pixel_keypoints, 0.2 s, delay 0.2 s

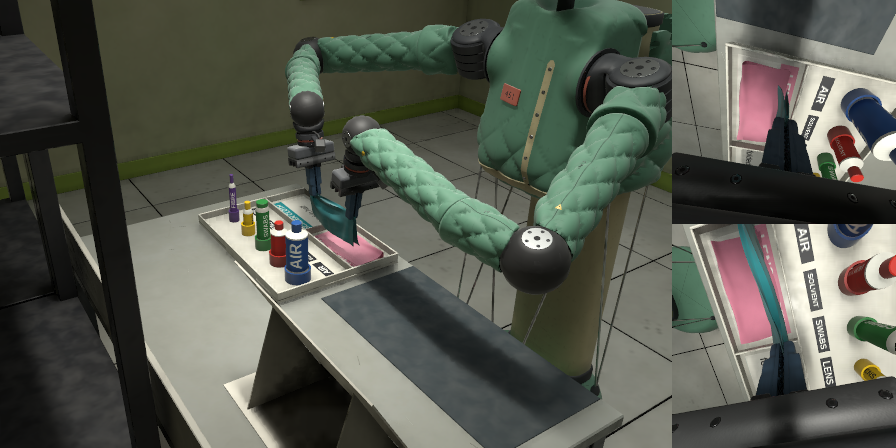R -53 -86 1706, 8 94 33, -85 24 -47, 3. L 38 -26 1592, -9 81 58, -85 24 -47, 3. Base. Camera 871, 1 -88 -47

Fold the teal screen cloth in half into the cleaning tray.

R454362542461427540455429542 L496399545489463544495460542 B500500500
